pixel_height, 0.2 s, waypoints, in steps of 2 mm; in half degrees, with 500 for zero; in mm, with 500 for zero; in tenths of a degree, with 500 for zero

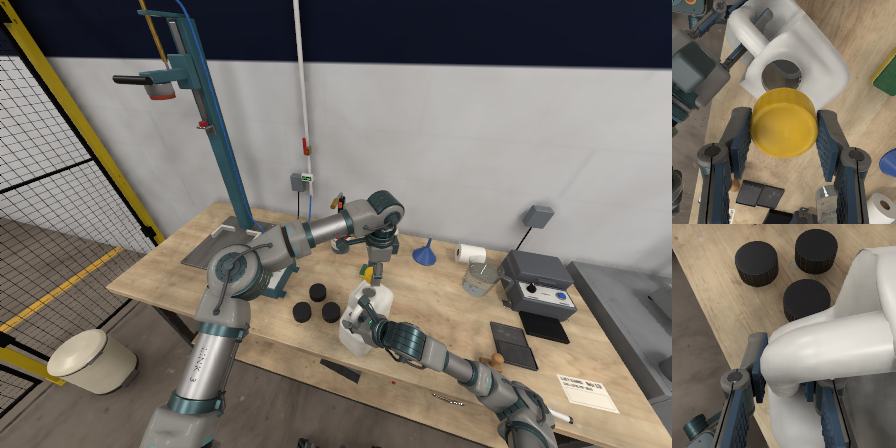R 45 677 352, -56 63 55, 70 0 71, 22. L 105 502 398, 0 100 0, -2 0 100, 46. Base. Camera 1720, 0 63 78, 100 0 0

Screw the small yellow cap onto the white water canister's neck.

R350320521499501501478 L373275604500500500491 B500500500
